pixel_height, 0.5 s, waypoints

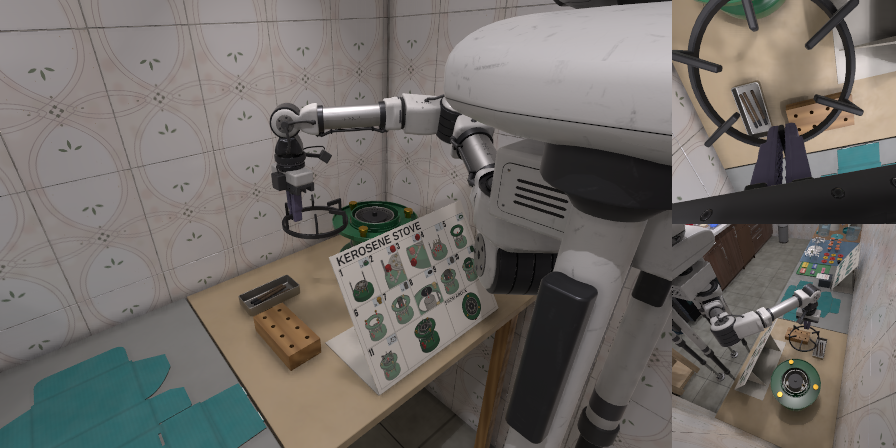R -115 389 817, -1 100 0, 60 0 -80, 5. Base. Camera 671, -2 45 89, 100 5 0

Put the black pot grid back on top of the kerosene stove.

R355193274501500498495
